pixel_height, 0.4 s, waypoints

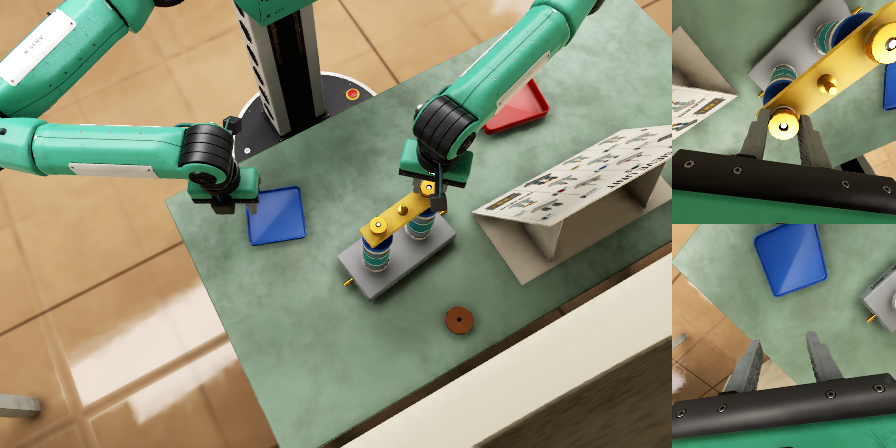R -223 915 387, 0 100 1, 100 0 -1, 47. L 126 903 413, 0 100 0, -97 0 25, 30. Base. Camera 1155, -4 93 36, 100 5 0

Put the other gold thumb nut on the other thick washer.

R236207240 L428187253500500500511 B500500500
